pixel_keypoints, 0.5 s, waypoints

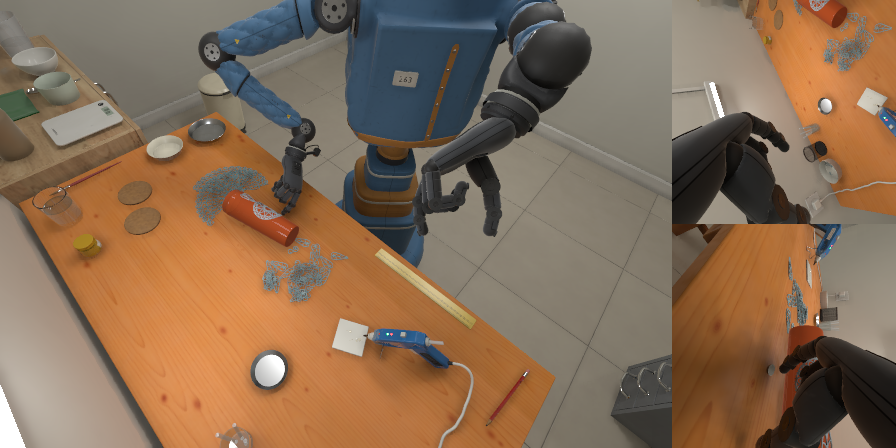R -178 -78 983, -66 60 46, 32 77 -54, 52, tips 17 0 124, 28 93 125, 6 44 75, -13 40 66. L 159 2 426, 4 100 8, 96 -1 -30, 46, tips 17 -4 123, 27 -88 125, 6 -44 74, -13 -40 66. Camera 789, 5 -59 -81

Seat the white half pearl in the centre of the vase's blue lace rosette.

R465427510440451512446479507t500500500i500500500m500500499r500501500 L616366499645501498589501501t500500500i500500500m500500500r500500500
